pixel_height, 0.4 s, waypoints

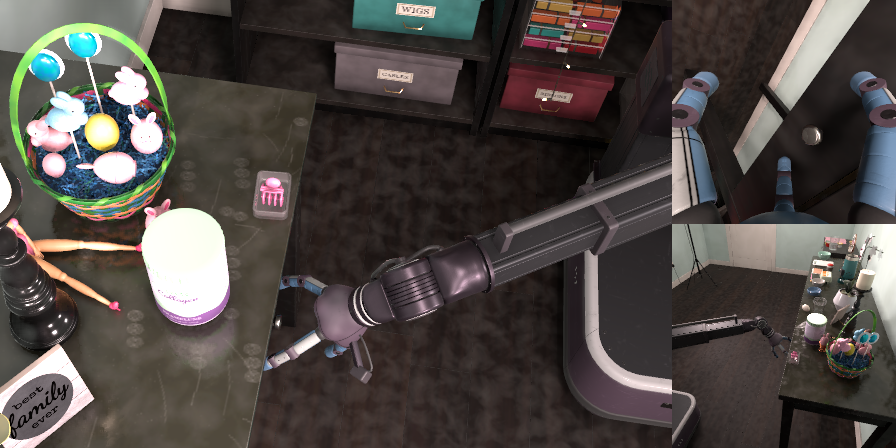R -8 1270 592, -64 76 9, -76 -65 11, 140, tips 0 -78 147, 68 39 147, -67 39 147. Camera 1286, 4 85 53, 100 -4 0

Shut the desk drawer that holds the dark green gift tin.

R291331016500500500501t500499500i500502499m500502499
